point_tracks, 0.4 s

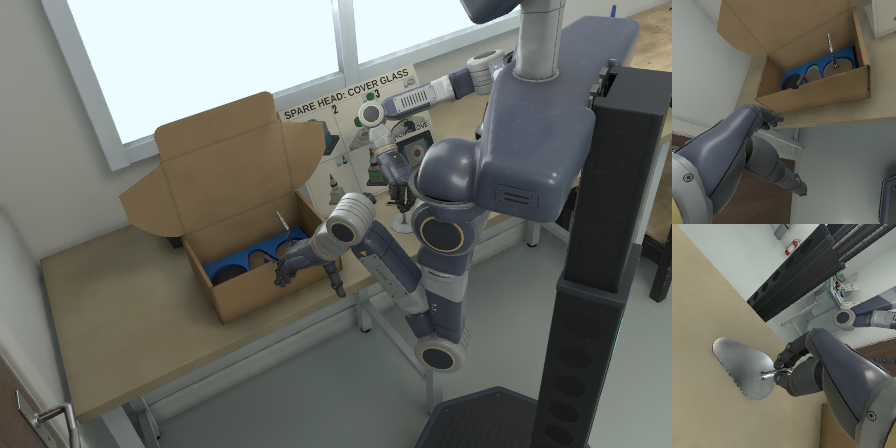R 169 -46 1492, 1 88 47, 57 38 -73, 2, tips 15 37 124, 24 54 125, 7 54 126, -10 40 64, -21 39 58. L -42 116 1165, 11 78 62, 85 24 -46, 96, tips 15 12 123, 21 -106 124, 4 -106 125, -13 -107 122, -28 -104 102. Base. Camera 1807, -11 -78 -62
0: (404.5, 160.6, 1.436)
1: (399.4, 203.4, 1.500)
2: (405.0, 206.5, 1.484)
3: (0.015, 0.037, 0.124)
4: (0.024, 0.054, 0.125)
5: (0.007, 0.054, 0.126)
6: (-0.010, 0.040, 0.064)
7: (-0.021, 0.039, 0.058)
10: (305.3, 235.5, 1.091)
11: (339.1, 290.8, 1.139)
12: (289.8, 273.7, 1.192)
13: (0.015, 0.012, 0.123)
14: (0.021, -0.106, 0.124)
15: (0.004, -0.106, 0.125)
16: (-0.013, -0.107, 0.122)
17: (-0.028, -0.104, 0.102)
base: (0.000, 0.000, 0.000)

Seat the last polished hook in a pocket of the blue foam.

0: (404.3, 154.6, 1.425)
1: (399.3, 198.1, 1.489)
2: (404.5, 200.9, 1.474)
3: (0.016, 0.045, 0.122)
4: (0.023, 0.051, 0.124)
5: (0.006, 0.049, 0.123)
6: (-0.010, 0.040, 0.060)
7: (-0.021, 0.039, 0.055)
